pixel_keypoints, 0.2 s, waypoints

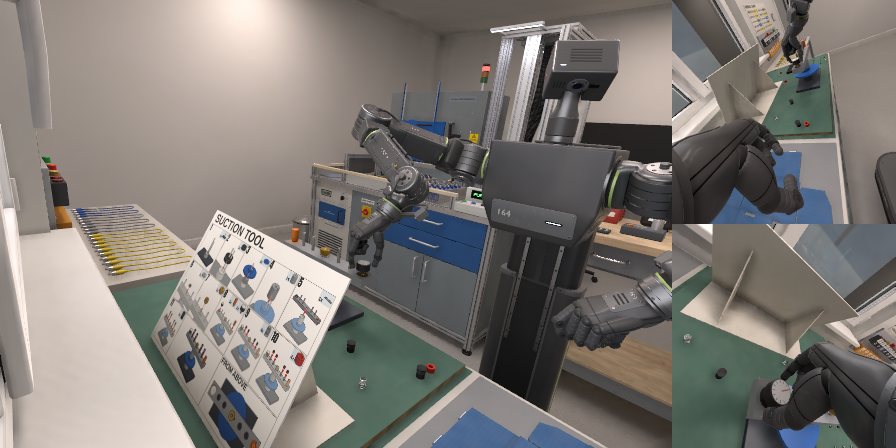R 63 88 784, -8 96 27, -95 1 -30, 25, tips 13 13 105, 12 65 106, 6 36 62, -8 34 55, -18 33 50. L 380 184 539, -2 86 51, 97 14 -19, 17, tips 14 -19 90, 14 -60 92, 5 -37 62, -8 -34 55, -18 -33 50. Base. Camera 1273, 8 -96 -27

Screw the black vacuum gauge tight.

R532479503534552517519560486t500500500m500500500r500500500l500500500 L775585502757679501728671502t499500500m500500500r500500500l500500500
